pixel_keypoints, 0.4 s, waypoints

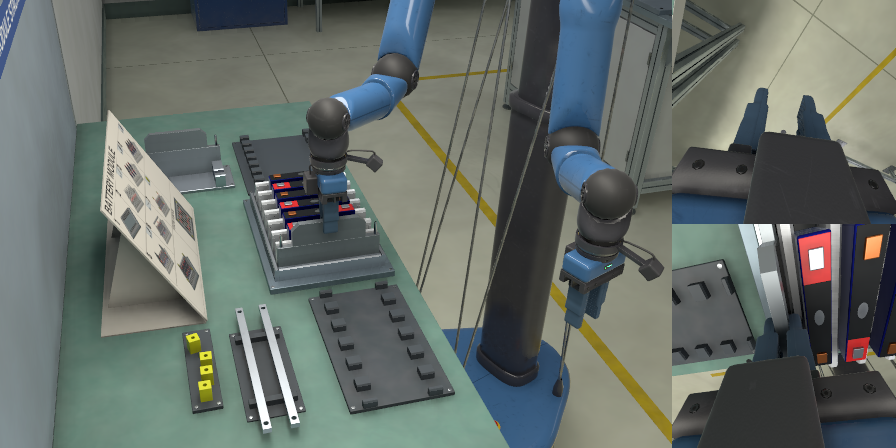R -14 0 1486, 0 85 53, -25 -51 82, 12. L 400 145 1236, 0 85 53, 82 -30 49, 33. Base. Camera 895, 0 -85 -53

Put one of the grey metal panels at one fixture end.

R492417500495507497490489503 L757540500 B500500500
